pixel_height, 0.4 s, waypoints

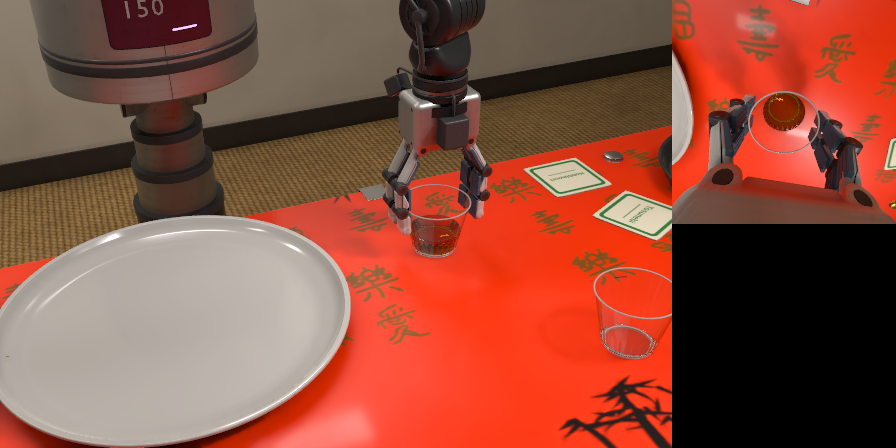R 107 512 845, 0 100 0, 94 0 34, 86. Camera 570, -2 53 85, 100 4 0

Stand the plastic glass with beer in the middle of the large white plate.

R435207059500500500497
